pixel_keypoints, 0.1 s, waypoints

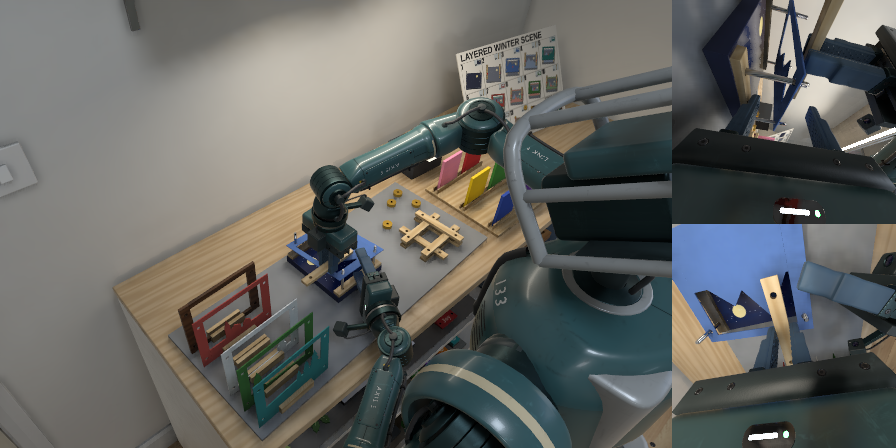R -16 83 1063, -3 72 69, 71 50 -50, 17. L 52 89 1087, -28 -67 68, 3 -72 -69, 64. Base. Camera 1694, 3 -72 -69

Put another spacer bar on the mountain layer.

R493499504486555503497567506 L542626500524540500522579500 B501500500
